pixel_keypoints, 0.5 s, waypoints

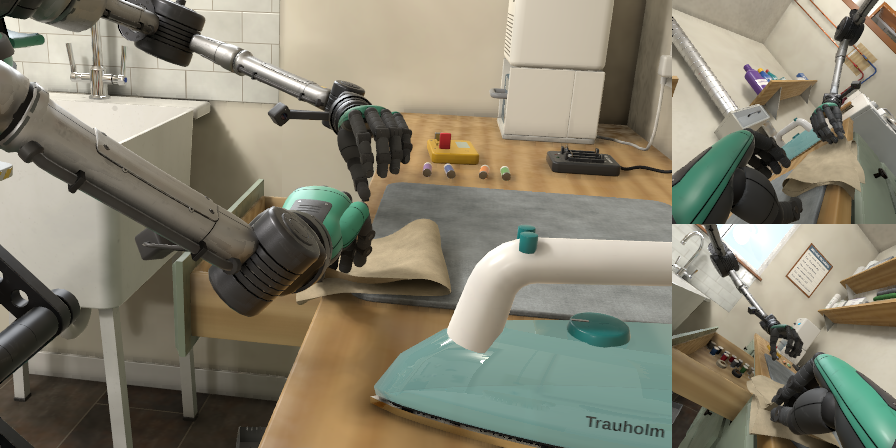R -18 39 750, 14 52 84, 21 -85 49, 0, tips 15 37 126, 21 51 126, 3 50 127, -12 47 122, -28 49 109. L 41 -56 931, 14 87 -47, -16 49 86, 38, tips 15 -20 124, 21 -73 125, 4 -73 125, -12 -74 122, -28 -75 109. Camera 471, 3 -95 -31

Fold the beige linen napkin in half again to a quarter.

R461459499480569499484544499t502527490i499487495m501492496r500500500l500500500 L442357486469485480483437484t500500500i499501500m500500500r500500500l500500500
